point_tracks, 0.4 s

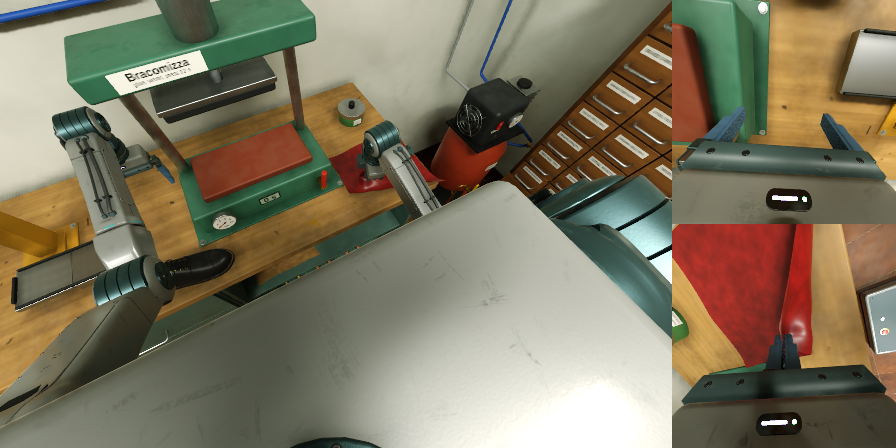R 102 -165 829, -4 20 98, 13 97 -19, 2. L -525 -104 718, 0 45 89, -89 41 -21, 110. Camera 1595, 0 -45 -89
0: (373.7, 154.9, 0.712)
1: (366.2, 168.7, 0.831)
2: (367.2, 175.1, 0.827)
10: (114.7, 156.2, 0.612)
11: (122.7, 194.7, 0.705)
12: (171.1, 176.9, 0.732)

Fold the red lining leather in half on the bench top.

0: (359.3, 121.7, 0.735)
1: (355.1, 146.9, 0.850)
2: (356.4, 151.7, 0.842)
10: (114.7, 156.3, 0.612)
11: (122.8, 194.8, 0.705)
12: (171.2, 177.0, 0.732)
